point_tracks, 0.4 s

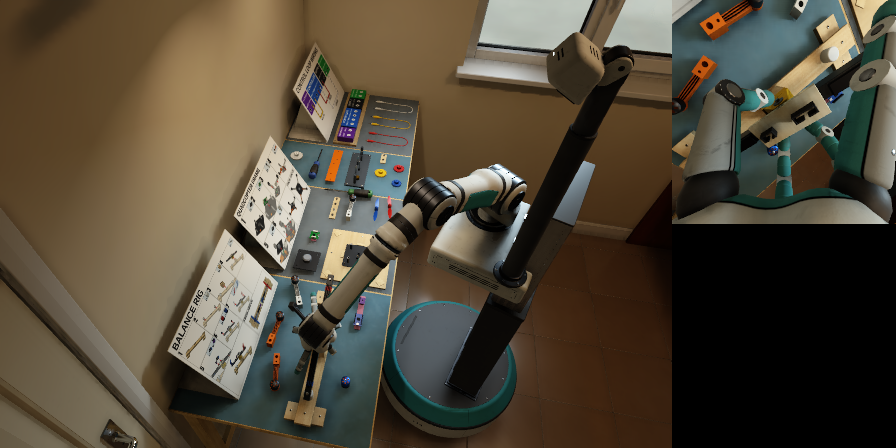R -54 327 1354, -2 28 96, 98 19 -3, 53, tips 0 -32 145, 111 -36 131, 21 29 145, -21 29 145, -110 -36 132. Base. Camera 1378, 1 -65 -76
0: (316.1, 332.1, 1.238)
1: (304.6, 331.6, 1.355)
2: (328.9, 336.6, 1.352)
3: (0.000, -0.032, 0.145)
4: (0.111, -0.036, 0.131)
5: (0.021, 0.029, 0.145)
6: (-0.021, 0.029, 0.145)
7: (-0.110, -0.036, 0.132)
base: (0.000, 0.000, 0.000)

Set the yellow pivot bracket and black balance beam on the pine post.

0: (315.8, 331.6, 1.223)
1: (301.8, 329.7, 1.340)
2: (331.4, 336.9, 1.336)
3: (0.000, -0.042, 0.145)
4: (0.112, -0.036, 0.129)
5: (0.027, 0.036, 0.145)
6: (-0.025, 0.035, 0.145)
7: (-0.113, -0.037, 0.129)
